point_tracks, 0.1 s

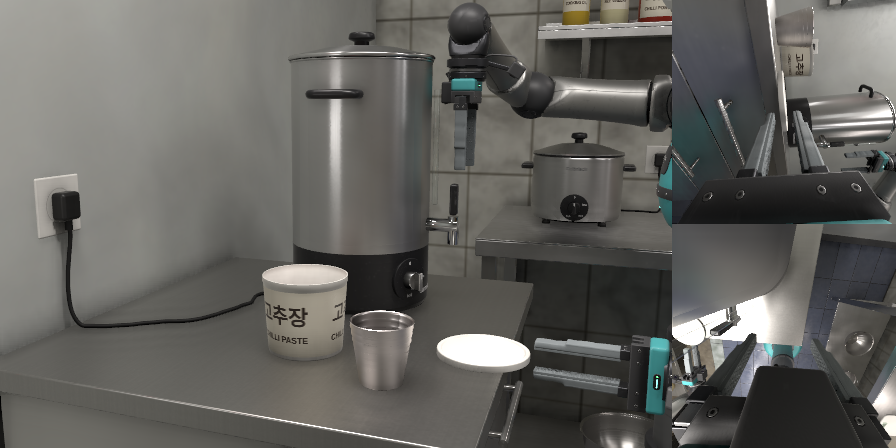R 222 -109 1164, 0 99 17, 35 -16 92, 80. L 261 170 843, -90 -6 43, -1 -99 -17, 26. Camera 319, 0 -99 -17
0: (466.0, 89.2, 1.144)
1: (458.4, 162.2, 1.118)
2: (468.6, 157.9, 1.211)
10: (649.1, 373.9, 0.791)
11: (544.3, 340.9, 0.839)
12: (542.8, 376.0, 0.847)

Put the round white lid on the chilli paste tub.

0: (466.1, 89.4, 1.144)
1: (458.5, 162.4, 1.119)
2: (468.7, 158.0, 1.211)
10: (635.7, 375.7, 0.797)
11: (532.6, 341.9, 0.844)
12: (530.7, 376.8, 0.852)
